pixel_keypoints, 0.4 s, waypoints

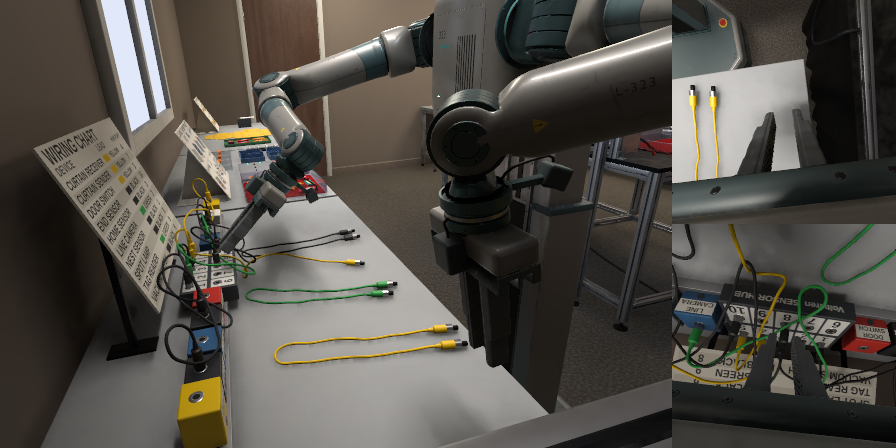R -235 43 878, -64 76 11, 26 34 -90, 21. L 181 144 485, 22 89 40, 26 34 -90, 24. Base. Camera 447, -6 -93 -36

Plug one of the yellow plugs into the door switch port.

R438409478423480521420496469 L642550500661696500639663500 B500500500
